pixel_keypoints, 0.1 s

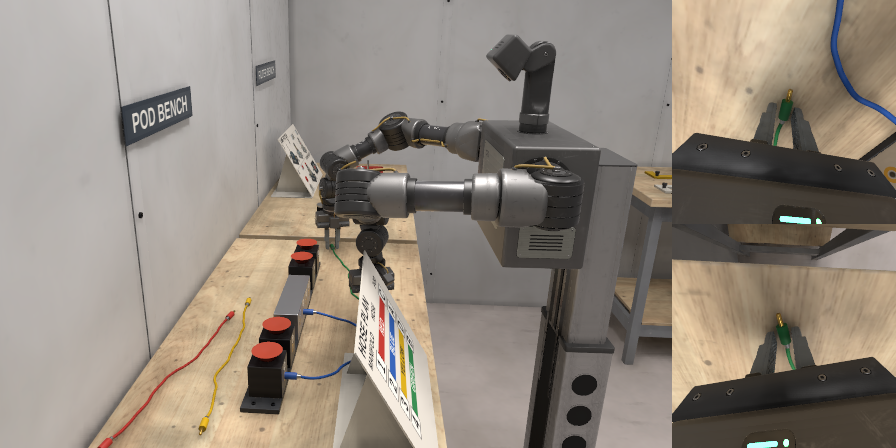R -13 73 1976, -1 94 33, 98 -6 18, 22. L 92 235 1507, 0 94 33, -98 6 -18, 22. Base. Camera 733, 0 -94 -33

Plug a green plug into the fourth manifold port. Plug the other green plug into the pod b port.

R495481500 L534570499526633500541631500 B500500500
